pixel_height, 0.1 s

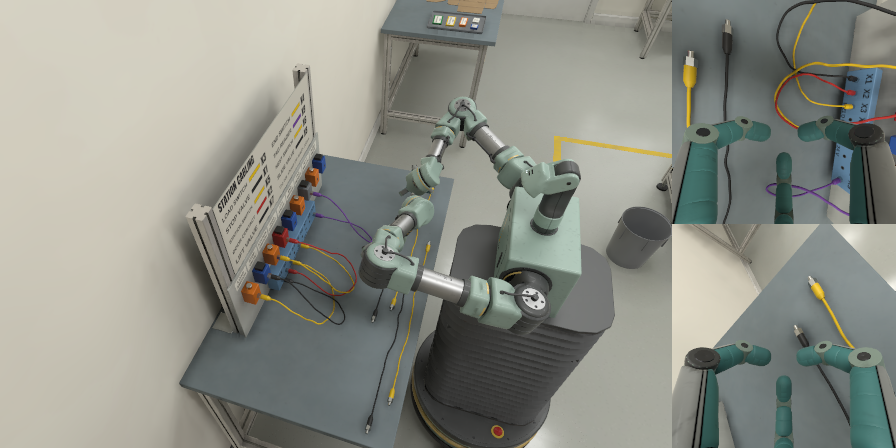R 251 1201 1256, -3 76 65, 4 65 -76, 32, tips 0 -24 132, 20 12 132, -21 12 133. L 73 1179 894, -56 82 -13, -75 -57 -33, 34, tips 0 25 132, 21 -12 133, -22 -13 133. Base. Camera 1299, -3 75 67, 100 3 0

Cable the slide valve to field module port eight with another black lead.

R412189070505508501499i501501500m500500500 L378279096493475502500t500500501i500500500m500500500
